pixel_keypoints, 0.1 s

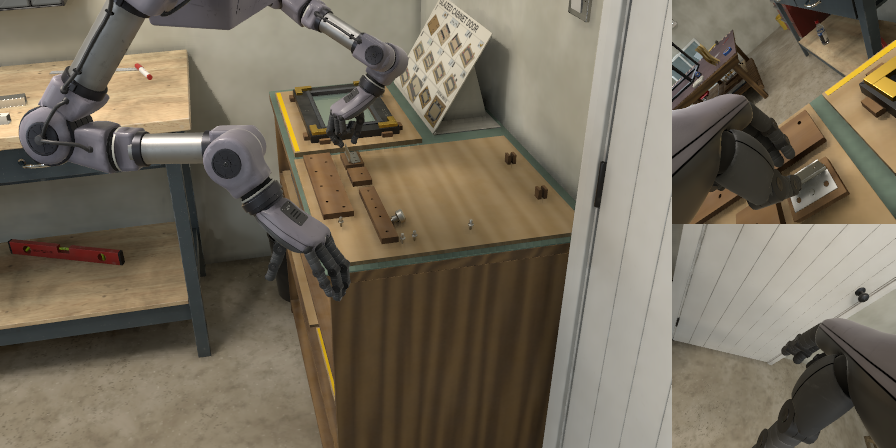R -46 86 1181, 0 90 43, 96 12 -26, 96, tips 15 -12 123, 26 105 124, 5 106 125, -16 106 122, -40 102 103. L 27 -207 1867, 4 86 51, 98 -12 14, 18, tips 15 -30 124, 22 -63 125, 5 -63 126, -11 -41 66, -27 -38 60. Base. Camera 843, -4 -86 -51

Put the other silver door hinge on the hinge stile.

R468476500t500500500i500500500 L508306501515375501503376501t500499500i500500500r500500499l500500500 B500500500
